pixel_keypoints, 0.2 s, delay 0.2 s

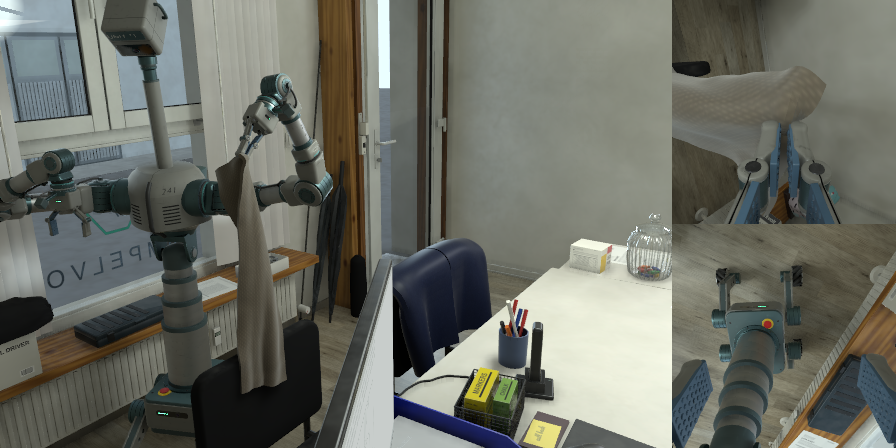R -770 34 1704, 3 96 28, -98 -3 22, 96. L -226 -174 1437, -33 84 -44, -58 -54 -61, 4. Base. Camera 1539, -4 -96 -27

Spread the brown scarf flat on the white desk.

R229456500254517500219515500 L427314498406356488413370492
